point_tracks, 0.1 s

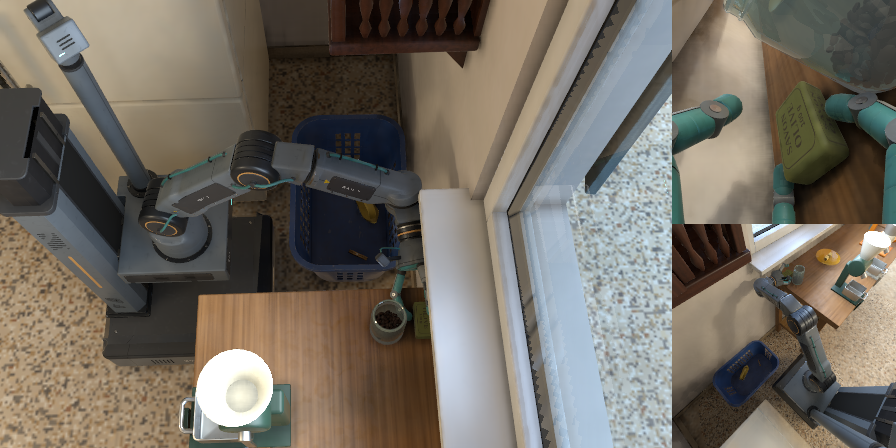R 188 178 1363, 18 97 -17, -4 18 98, 69, tips 0 -43 147, 37 21 146, -37 21 147. Camera 2212, -1 -41 -91
0: (414.4, 252.6, 1.384)
1: (429.9, 308.1, 1.319)
2: (422.5, 310.4, 1.407)
3: (0.000, -0.043, 0.147)
4: (0.037, 0.021, 0.146)
5: (-0.037, 0.021, 0.147)

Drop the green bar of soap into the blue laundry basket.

0: (414.6, 252.9, 1.386)
1: (429.5, 308.5, 1.328)
2: (423.2, 310.5, 1.402)
3: (0.000, -0.031, 0.147)
4: (0.027, 0.015, 0.146)
5: (-0.026, 0.015, 0.147)
